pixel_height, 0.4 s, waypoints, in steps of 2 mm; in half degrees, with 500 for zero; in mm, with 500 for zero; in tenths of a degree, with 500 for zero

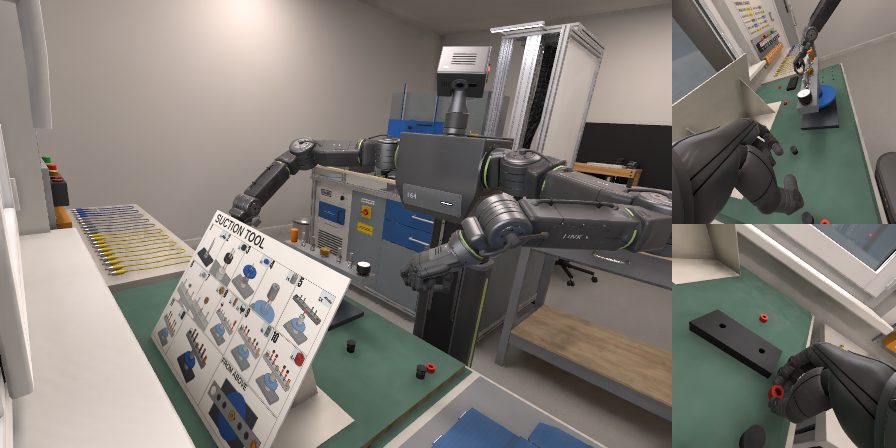R -315 439 1002, 11 99 -13, -78 0 -63, 13, tips 13 25 104, 20 50 105, 6 51 105, -8 34 53, -18 33 47. L 194 291 614, 5 96 26, 98 0 -22, 17, tips 14 -19 90, 14 -60 92, 5 -37 62, -8 -34 55, -18 -33 50. Base. Camera 1273, 2 27 96, 100 -8 0

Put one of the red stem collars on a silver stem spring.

R243242467516465486487t501504499i499498499m500499499r500500501l500500500 L423289491500500500501t499500500m500500500r500500500l500500500 B500500500
